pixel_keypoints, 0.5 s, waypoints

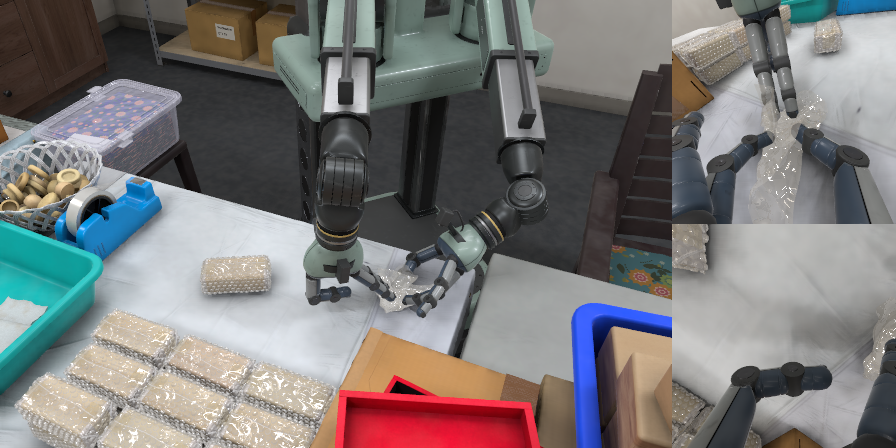R -14 136 878, -9 78 61, 93 -15 33, 58, tips 0 28 107, 12 103 129, -12 104 128. L 112 104 911, -82 57 4, -24 -41 88, 53, tips 0 17 145, 12 -90 139, -12 -18 146. Camera 692, -1 -76 -65

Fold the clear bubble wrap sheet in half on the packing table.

R484547495454638494498626494t500500499i500496503m500495504 L626533502558578505574615500t500501500i500500500m500501500
